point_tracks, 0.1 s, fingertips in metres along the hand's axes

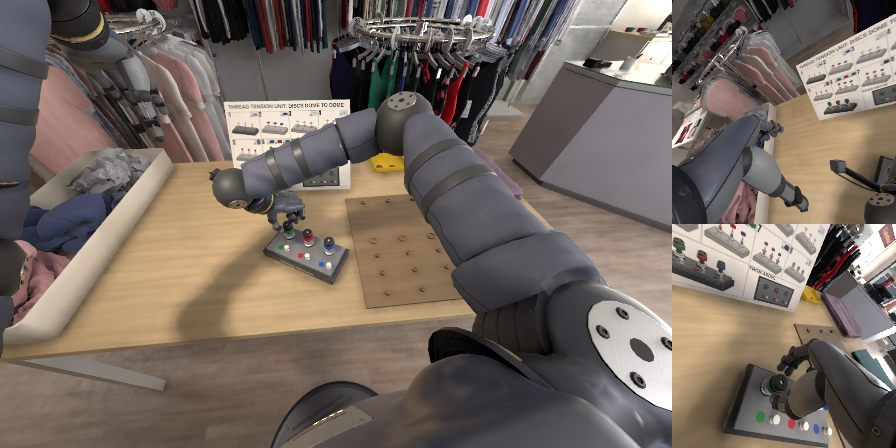R -133 -1 614, 0 68 74, 60 -59 54, 33, tips 15 23 124, 23 71 125, 6 71 125, -10 40 65, -22 40 58. L -305 -178 385, 0 67 74, 47 65 -59, 96, tips 15 12 123, 21 -106 124, 4 -106 125, -13 -107 122, -28 -104 102. Base. Camera 542, 0 -67 -74
0: (278.2, 188.1, 0.526)
1: (279.2, 228.5, 0.600)
2: (293.3, 217.1, 0.629)
3 thumb: (0.015, 0.023, 0.124)
4 index: (0.023, 0.071, 0.125)
5 middle: (0.006, 0.071, 0.125)
6 ring: (-0.010, 0.040, 0.065)
7 little: (-0.022, 0.040, 0.058)
10: (104.2, 27.0, 0.296)
11: (157.4, 133.1, 0.351)
12: (157.4, 107.6, 0.419)
13 thumb: (0.015, 0.012, 0.123)
14 index: (0.021, -0.106, 0.124)
15 middle: (0.004, -0.106, 0.125)
16 ring: (-0.013, -0.107, 0.122)
17 little: (-0.028, -0.104, 0.102)
base: (0.000, 0.000, 0.000)

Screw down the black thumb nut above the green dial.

0: (278.1, 187.8, 0.526)
1: (282.0, 229.5, 0.597)
2: (290.5, 215.8, 0.631)
6 ring: (-0.010, 0.040, 0.066)
7 little: (-0.021, 0.039, 0.059)
10: (104.7, 26.8, 0.296)
11: (157.9, 133.0, 0.351)
12: (157.7, 107.4, 0.419)
